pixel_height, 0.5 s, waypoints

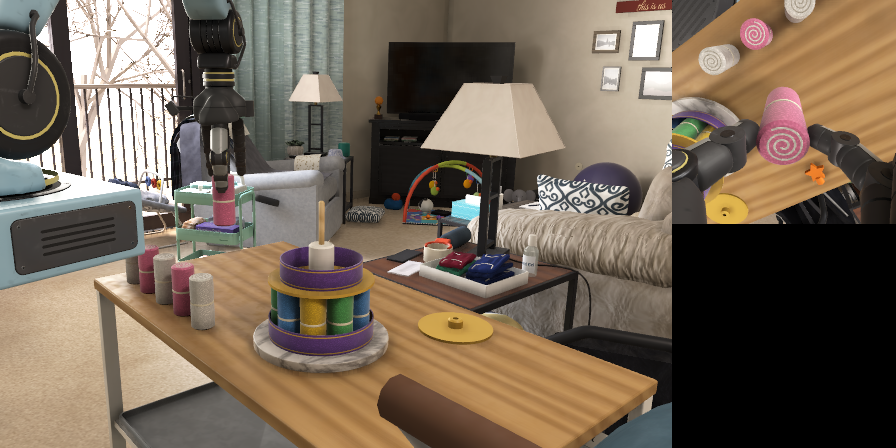R -222 210 1205, 1 100 -1, -9 1 100, 38, tips 0 -32 176, 30 106 172, 0 29 178, -30 108 170. Camera 473, 0 24 97, 100 -1 0

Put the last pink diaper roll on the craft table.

R181177235501500500486t500509498i500501499m500487496r500501499
